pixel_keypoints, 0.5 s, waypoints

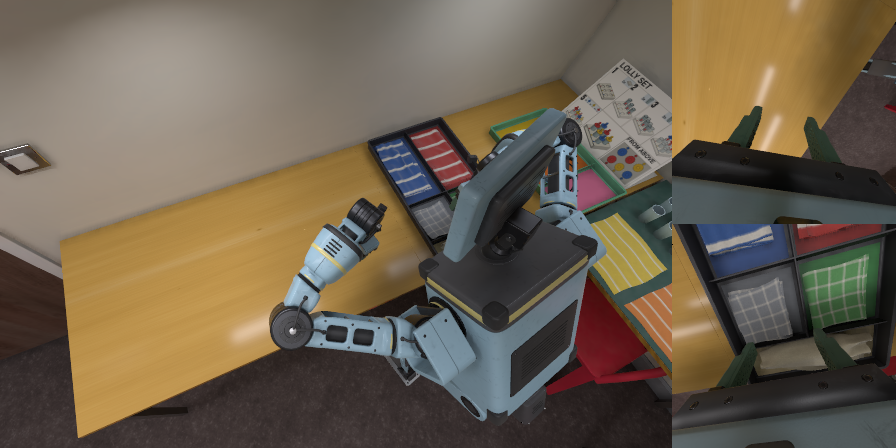R 430 -73 1165, -7 41 91, 91 -34 22, 80. L 58 69 1031, -6 42 90, 56 77 -32, 60. Base. Camera 1943, 4 -46 -89

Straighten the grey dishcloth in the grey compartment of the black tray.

R635426513608462512632447512 L524509500 B468505500
